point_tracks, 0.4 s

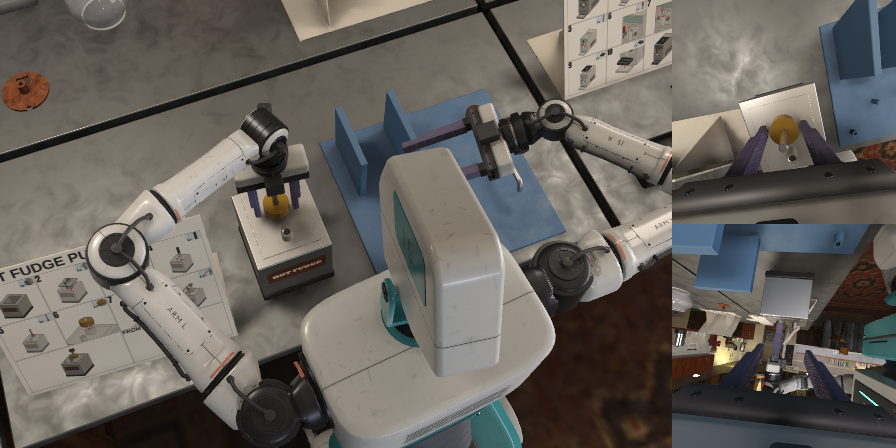R 144 -105 1364, -93 30 19, 20 88 -42, 75. L -114 -36 1426, 0 43 90, 97 -23 11, 62. Base. Camera 1460, -1 -43 -90
0: (477.8, 144.3, 1.342)
1: (407.6, 143.6, 1.384)
2: (420.4, 188.0, 1.344)
10: (270.1, 173.5, 1.318)
11: (295.9, 199.4, 1.430)
12: (254.2, 209.1, 1.422)
base: (0.000, 0.000, 0.000)

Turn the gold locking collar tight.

0: (477.7, 144.3, 1.342)
1: (407.6, 143.6, 1.384)
2: (420.3, 188.0, 1.344)
10: (270.2, 172.9, 1.318)
11: (286.3, 187.2, 1.442)
12: (264.5, 220.6, 1.412)
